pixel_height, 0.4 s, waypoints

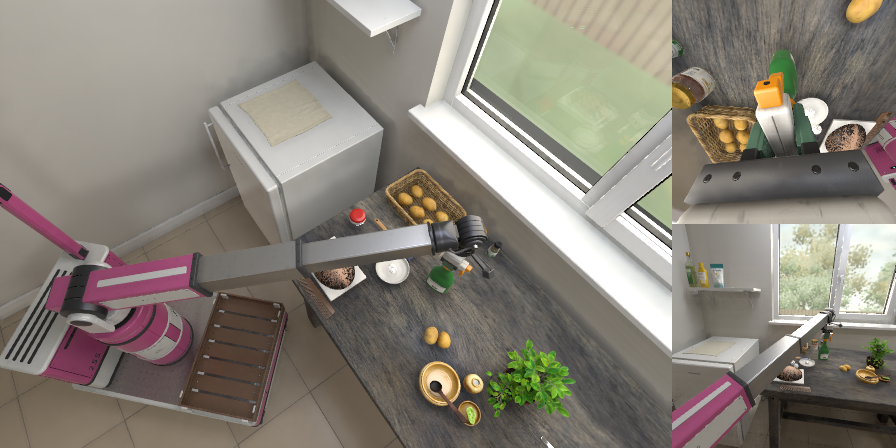R 350 1039 467, 0 100 0, -64 0 -77, 24. Camera 1200, 0 87 50, 100 0 0

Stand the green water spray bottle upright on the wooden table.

R449261149500500500492
